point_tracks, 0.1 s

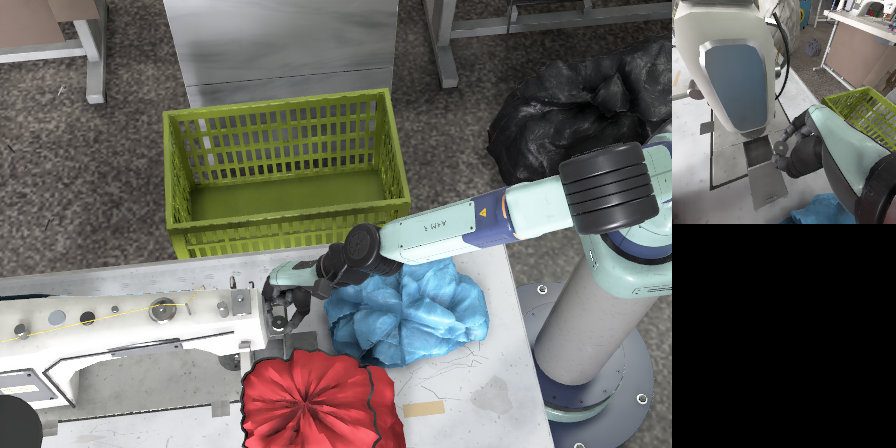R -96 162 1402, -26 81 53, -85 -45 29, 11, tips 15 28 124, 15 64 125, 7 45 63, -10 42 56, -22 41 51. Camera 1338, -1 -49 -87
0: (294.6, 263.2, 1.339)
1: (285.8, 323.7, 1.397)
2: (270.4, 314.7, 1.406)
3: (0.015, 0.028, 0.124)
4: (0.015, 0.064, 0.125)
5: (0.007, 0.045, 0.063)
6: (-0.010, 0.042, 0.056)
7: (-0.022, 0.041, 0.051)

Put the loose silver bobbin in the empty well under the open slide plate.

0: (291.8, 279.5, 1.343)
1: (275.8, 338.7, 1.397)
2: (266.8, 332.1, 1.404)
3: (0.016, 0.038, 0.121)
4: (0.017, 0.055, 0.122)
6: (-0.011, 0.043, 0.056)
7: (-0.021, 0.041, 0.052)
